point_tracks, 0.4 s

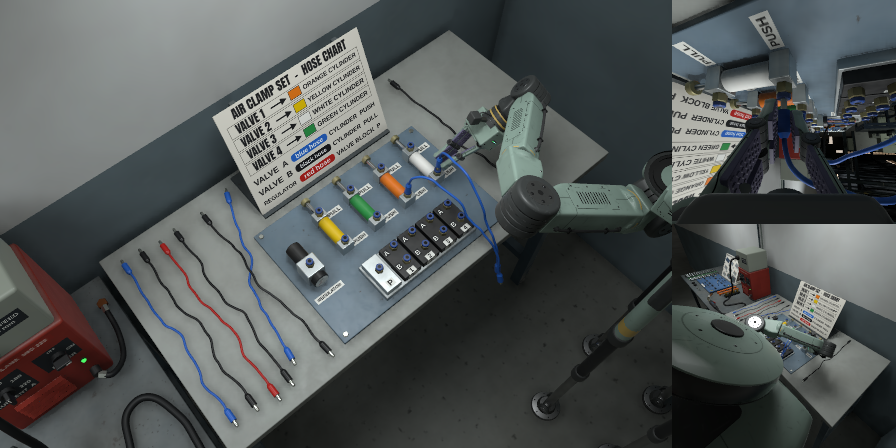R 270 -160 1553, -71 55 43, 33 81 -49, 13. Base. Camera 2236, -5 -49 -87
0: (484.9, 128.0, 1.501)
1: (442.2, 152.9, 1.561)
2: (447.8, 163.2, 1.545)
base: (0.000, 0.000, 0.000)

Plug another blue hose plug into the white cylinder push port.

0: (484.2, 130.4, 1.509)
1: (442.8, 157.1, 1.566)
2: (446.1, 163.3, 1.556)
